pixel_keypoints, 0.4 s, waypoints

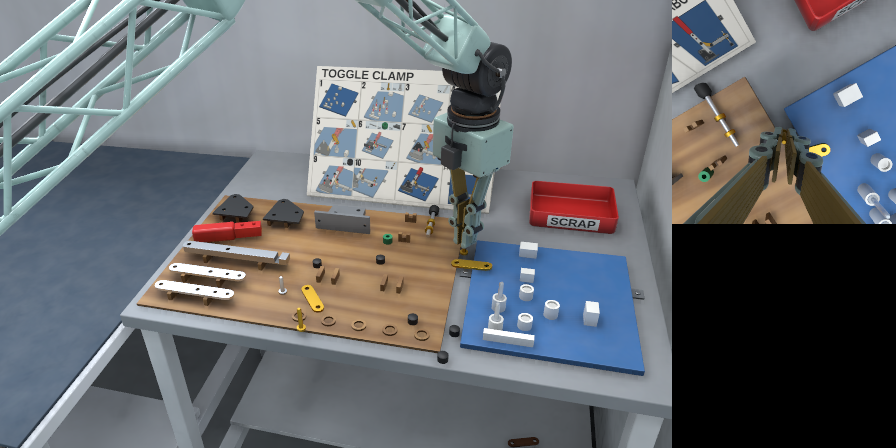R 253 19 1205, 6 83 55, 59 42 -69, 6. Base. Camera 744, -6 -83 -55

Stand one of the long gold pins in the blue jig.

R635408471628488471635494474
